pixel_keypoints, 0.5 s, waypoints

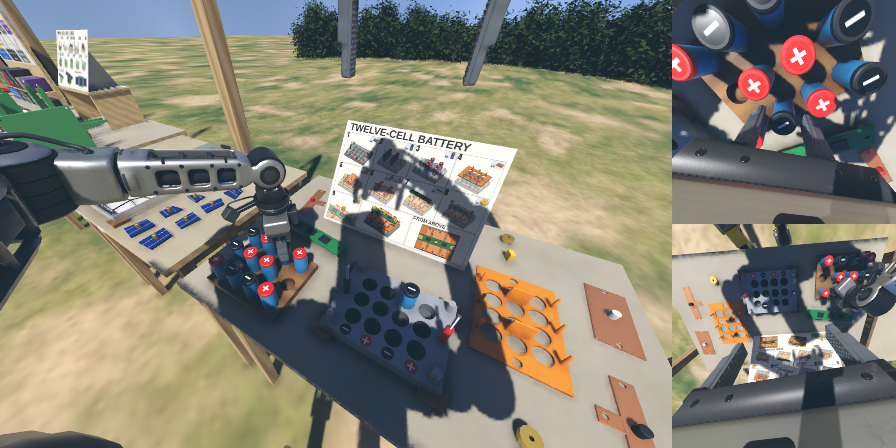R 70 -157 224, 0 76 65, -93 -24 27, 110. L -128 57 544, 0 76 65, -26 -63 74, 50. Base. Head 12 41. Camera 462, 0 -76 -65

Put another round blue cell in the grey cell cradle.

L437469489446521472447539511 B500500500
